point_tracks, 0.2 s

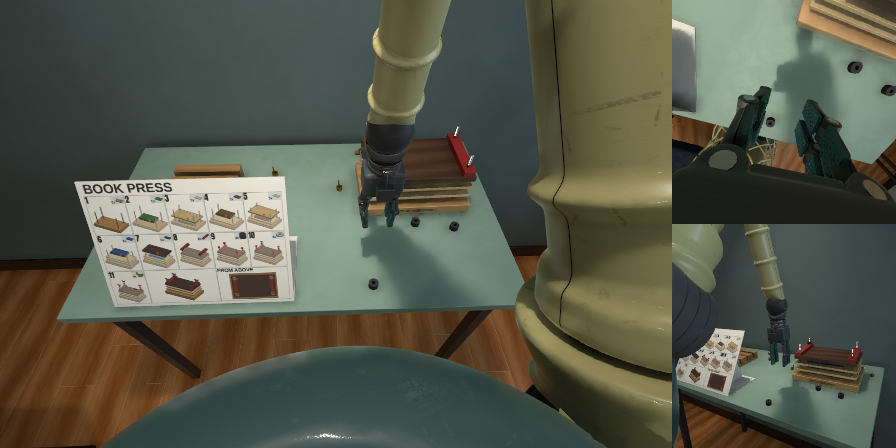R 93 -22 740, 1 62 79, 100 -5 3, 44. Head -14 52. Camera 722, 0 -62 -78
0: (381.5, 174.9, 0.646)
1: (361.9, 214.1, 0.739)
2: (389.8, 212.8, 0.741)
head: (-0.251, 0.902)

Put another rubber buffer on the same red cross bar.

0: (382.2, 199.8, 0.645)
1: (362.4, 236.1, 0.738)
2: (390.4, 234.7, 0.740)
